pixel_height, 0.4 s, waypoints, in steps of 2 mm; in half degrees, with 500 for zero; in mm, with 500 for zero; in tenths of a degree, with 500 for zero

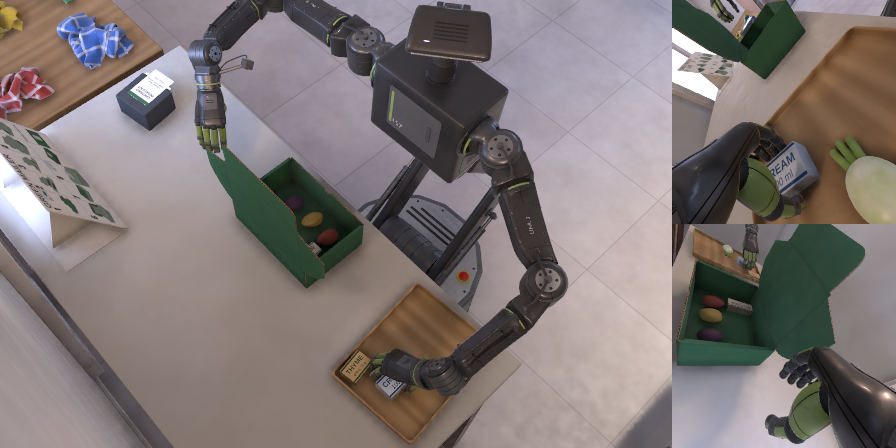R -279 1554 1155, 0 100 -8, 10 -8 -99, 51, tips 15 14 124, 21 80 125, 4 80 125, -13 81 122, -28 82 110. L 163 1698 560, -12 98 -12, 70 0 -71, 61, tips 15 -9 124, 21 -84 125, 4 -85 125, -12 -85 121, -27 -88 110. Base. Camera 2506, 1 87 50, 100 -1 0

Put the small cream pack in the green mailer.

R220137476500500500501t500500500i500500500m500499500r500500500l500500500 L395377404500500500485t500492500i500509500m500509500r500509500l500507500 B500500500
